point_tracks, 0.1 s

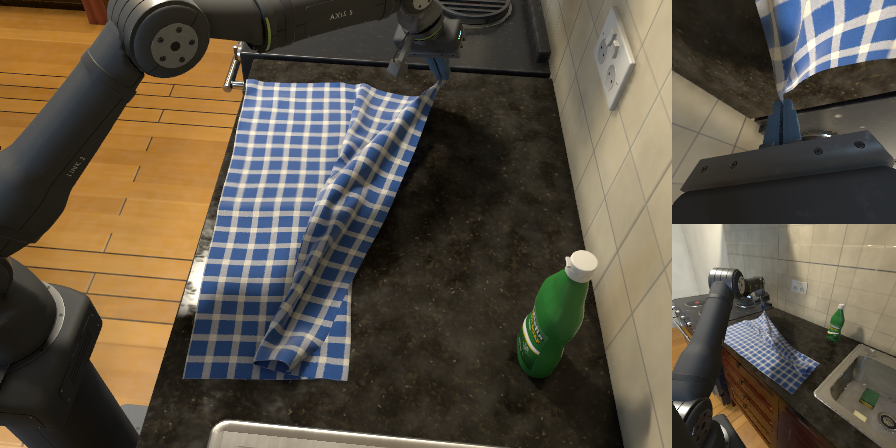R 197 -281 1143, 38 39 84, -87 -15 46, 2. Camera 790, 1 -63 -77
0: (424.8, 28.6, 1.042)
1: (447.1, 71.3, 1.138)
2: (435.9, 70.8, 1.148)

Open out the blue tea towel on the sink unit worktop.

0: (433.9, 44.4, 1.080)
1: (457.8, 79.6, 1.176)
2: (447.6, 81.2, 1.185)
